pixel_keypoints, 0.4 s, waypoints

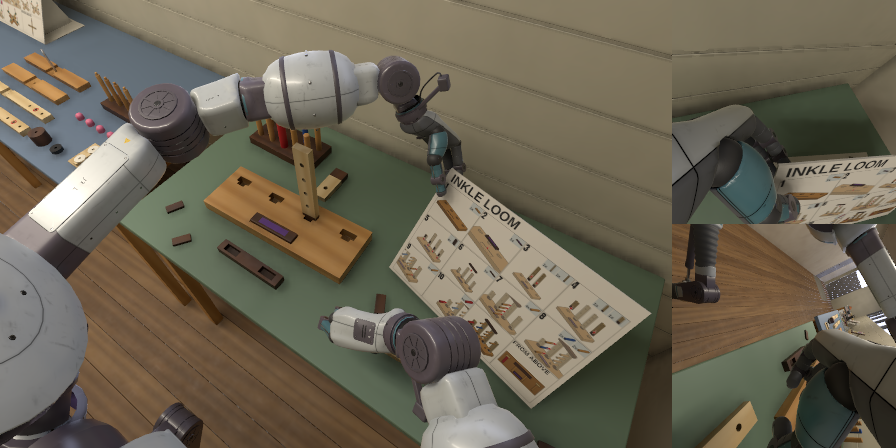R 47 196 746, 11 11 99, -98 -16 13, 25, tips 24 26 134, 25 90 135, 9 55 92. L 243 -81 827, 14 99 4, -68 13 -73, 34, tips 21 -30 153, 30 -83 154, 5 -85 154. Base. Camera 1637, -3 -59 -81

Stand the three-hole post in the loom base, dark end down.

R519663500535651499510644500t500500500i500500500m500499500 L600351501601434498613432504t500501500i500498500m500498500 B500500500
